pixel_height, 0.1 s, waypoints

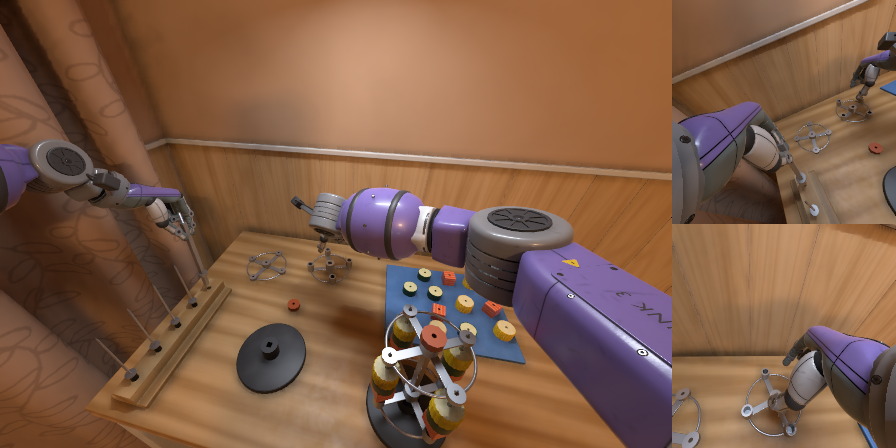R -18 429 532, -30 93 22, 60 0 80, 34, tips 15 13 125, 15 80 126, 6 44 75, -10 40 66. L -329 321 428, 25 97 -6, -22 0 -98, 0, tips 15 -40 124, 16 -58 125, 7 -45 63, -10 -43 56. Base. Camera 533, 0 57 82, 100 0 0

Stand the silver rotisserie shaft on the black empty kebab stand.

R329241104500499500499i500500500m500500500r500500500 L182228223t506464479i507537478m500500500r500500500 B500500500
